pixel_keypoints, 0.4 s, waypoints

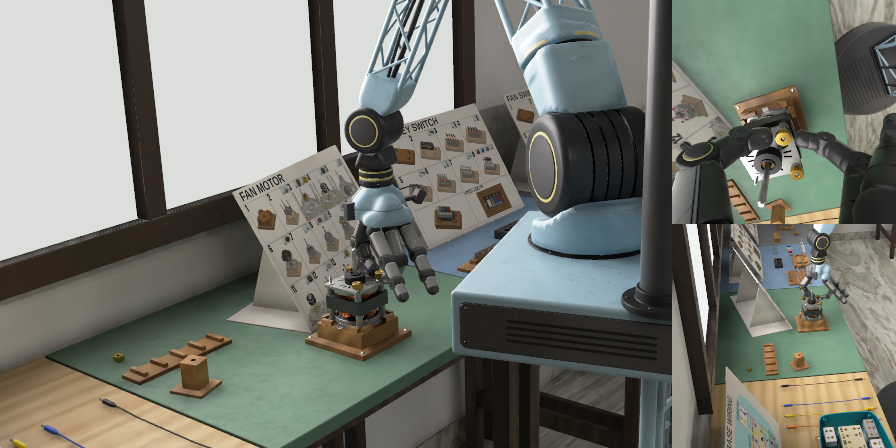R 80 97 1787, 5 96 29, 47 23 -85, 25, tips 0 -26 158, 30 125 157, 0 23 160, -30 125 157. Base. Camera 1524, -6 -96 -29

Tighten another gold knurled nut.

R540484500539575498548583502t500505500i500500500m500495500r500500500 B500500500
